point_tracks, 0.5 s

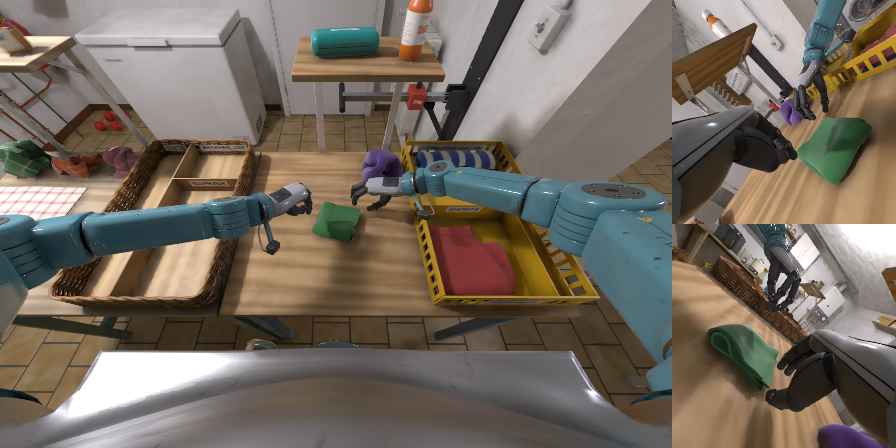R 82 -59 677, -39 42 82, -89 -40 -23, 35, tips 15 23 125, 21 72 125, 4 73 125. L -78 -39 599, 24 26 94, -59 80 -7, 0, tips 13 -51 120, 21 -44 123, 3 -51 126. Base. Head 0 57. Camera 581, 0 -54 -84
0: (385.2, 180.7, 0.579)
1: (369.9, 207.1, 0.683)
2: (354.4, 199.6, 0.671)
3: (0.015, 0.023, 0.125)
4: (0.021, 0.072, 0.125)
5: (0.004, 0.073, 0.125)
10: (285.8, 191.1, 0.487)
11: (303.7, 211.6, 0.599)
12: (308.2, 205.6, 0.600)
13: (0.013, -0.051, 0.120)
14: (0.021, -0.044, 0.123)
15: (0.003, -0.051, 0.126)
base: (0.000, 0.000, 0.000)
head: (0.001, 1.000)

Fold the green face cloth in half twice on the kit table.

0: (384.4, 186.1, 0.600)
1: (365.0, 209.3, 0.701)
2: (352.4, 202.3, 0.686)
3: (0.015, 0.026, 0.124)
4: (0.021, 0.069, 0.125)
5: (0.004, 0.070, 0.125)
10: (285.8, 191.1, 0.487)
11: (303.7, 211.6, 0.599)
12: (308.1, 205.6, 0.600)
13: (0.018, -0.066, 0.113)
14: (0.019, -0.034, 0.118)
15: (0.005, -0.042, 0.121)
